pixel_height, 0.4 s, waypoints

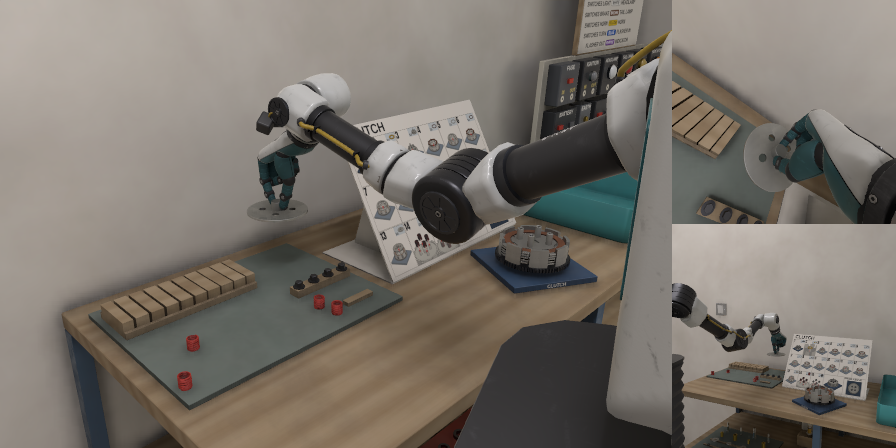R -106 364 1025, 0 100 0, -69 -1 72, 5, tips 15 34 124, 15 63 125, 6 45 63, -10 43 56, -22 42 51. Base. Camera 512, 0 37 93, 100 1 0

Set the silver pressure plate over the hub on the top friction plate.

R276167209500500500495t505535482i507466483m500499501r500500500l501499501 B500500500
